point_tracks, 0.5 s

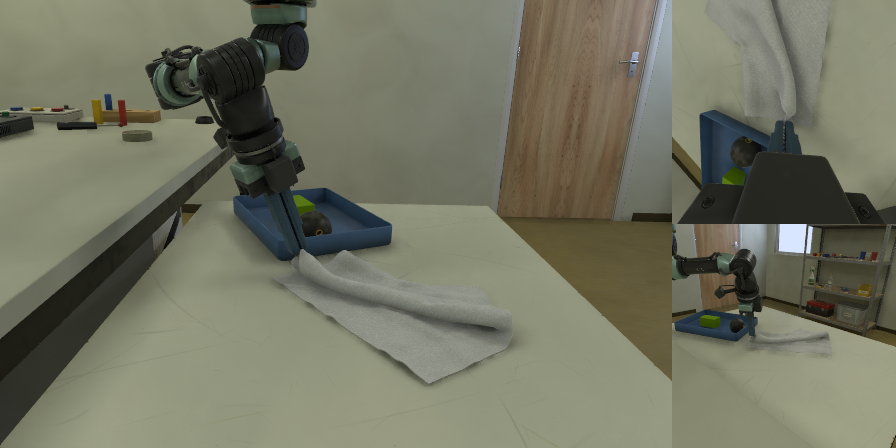R -55 26 700, 27 82 50, -77 50 -41, 2. Camera 1019, 2 -95 -32
0: (266.2, 164.9, 0.639)
1: (301.4, 237.6, 0.704)
2: (288.9, 245.7, 0.695)

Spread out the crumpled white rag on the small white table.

0: (258.2, 188.7, 0.642)
1: (294.6, 258.5, 0.707)
2: (283.0, 266.3, 0.699)
